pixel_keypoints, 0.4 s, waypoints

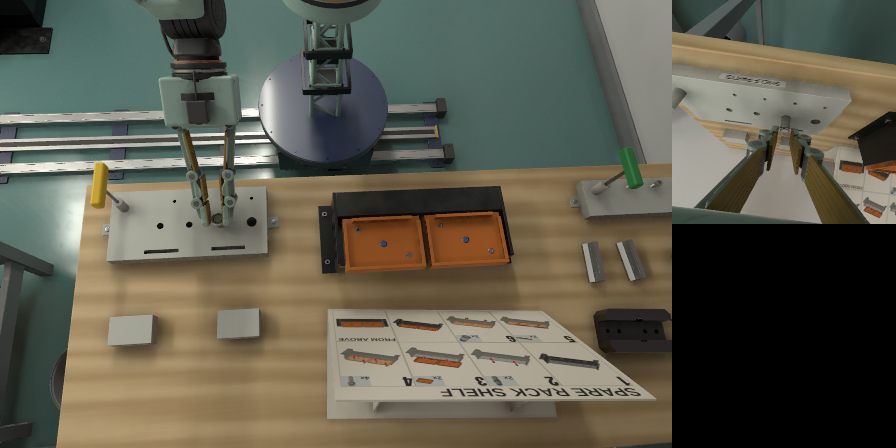R -223 -23 839, 2 94 35, 100 -5 8, 24. Base. Camera 871, 6 -32 -94

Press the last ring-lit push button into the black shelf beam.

R374360416371459440382461433 B500500500
